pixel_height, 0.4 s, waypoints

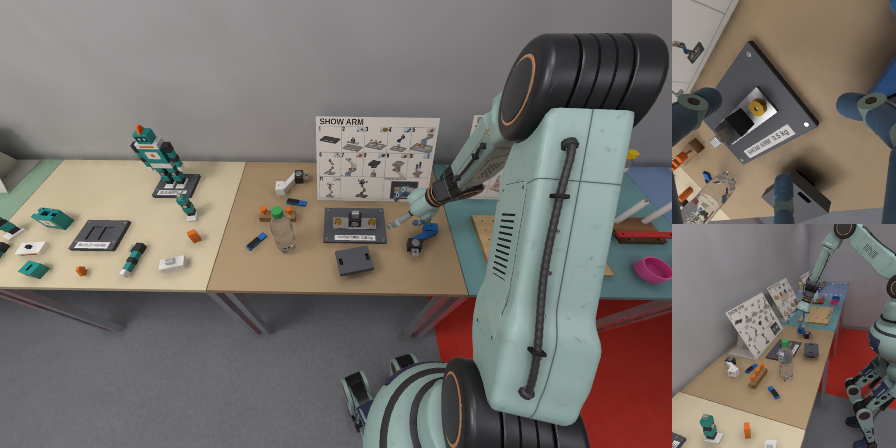R 210 668 503, -35 90 27, 19 35 -92, 96, tips 0 -61 147, 46 27 147, -47 27 147. Base. Camera 780, 0 82 58, 100 0 0

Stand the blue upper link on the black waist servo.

R414221098480557498483t500509500i494497500m507496500 B500500500
